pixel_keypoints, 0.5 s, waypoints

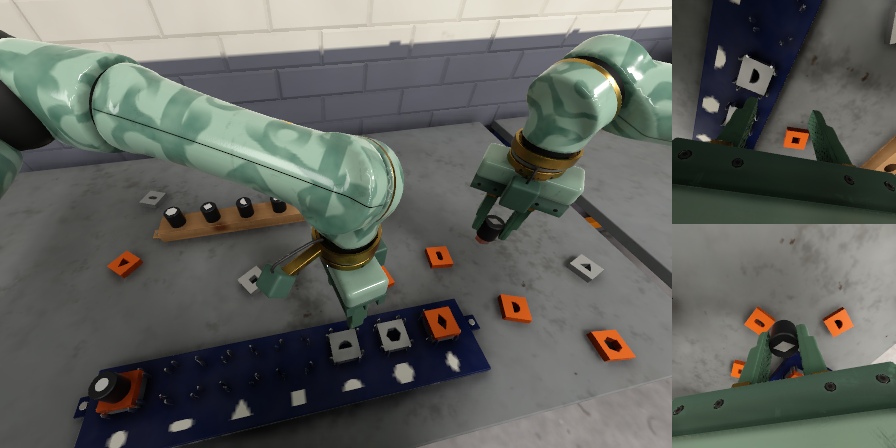R 245 3 430, 0 64 77, 85 40 -35, 29. L 12 103 385, 1 66 75, -39 -69 61, 59. Base. Head 0 49. Camera 442, 0 -66 -75

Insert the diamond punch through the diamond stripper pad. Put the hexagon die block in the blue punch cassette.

R669507301617572359637610332 L407495670413546614440593653 B500500500 E501500
